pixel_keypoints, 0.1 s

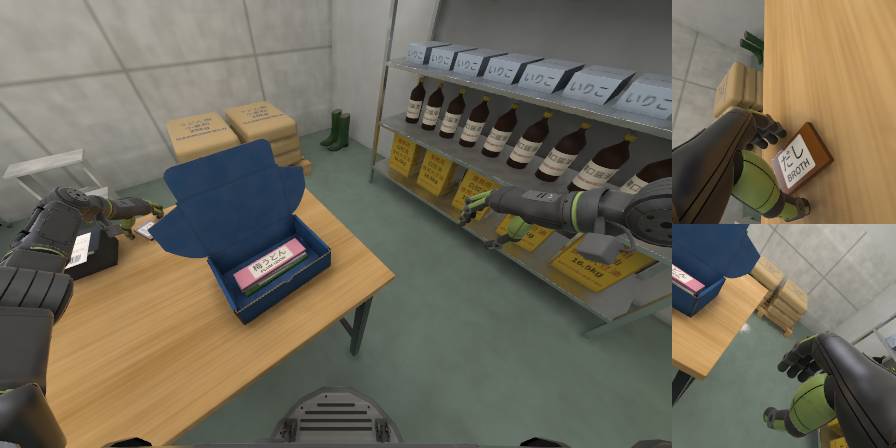R 284 15 449, -14 52 84, -55 -75 37, 47, tips 15 16 125, 21 77 126, 4 77 125, -12 78 121, -28 80 109. L -609 8 721, -31 55 77, -47 62 -63, 80, tips 15 0 124, 21 -95 126, 4 -94 125, -12 -94 122, -28 -95 107. Base. Head 0 46. Camera 542, 0 -70 -72

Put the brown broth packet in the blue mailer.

R692454496655532495627490500t500500500i500500500m500500500r500500500l500500500 L298471507298518510326492501t500501500i500501499m500500500r500500500l500500500 B500500500
